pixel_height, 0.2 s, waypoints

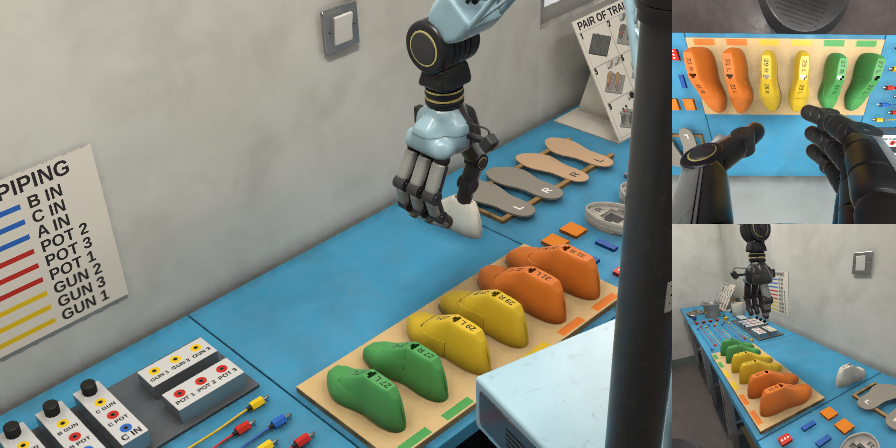R 110 798 1329, -1 100 0, -79 0 -62, 54, tips 0 -39 176, 30 30 178, 0 39 178, -30 44 178. Camera 1067, -5 53 85, 100 9 0

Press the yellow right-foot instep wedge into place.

R451209251499506501501t500500500i500500501m500500500r500500500
